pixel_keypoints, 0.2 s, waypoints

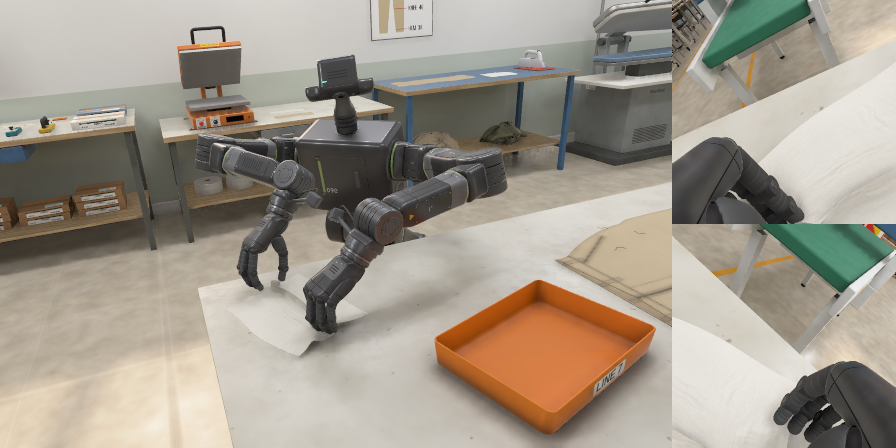R -142 120 1063, 12 95 29, -80 26 -53, 40, tips 15 19 124, 21 74 125, 4 74 125, -13 75 121, -28 76 109. L -27 185 947, -6 89 45, 80 -23 55, 0, tips 15 -37 125, 22 -50 126, 4 -51 126, -13 -47 122, -27 -48 109. Camera 1407, -6 -92 -39

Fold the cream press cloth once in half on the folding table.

R424505500446576501419591498t500500500i500500499m500500500r500500500l501500500 L489569503490645503482651504t504468485i497518492m501510495r500499500l500500500
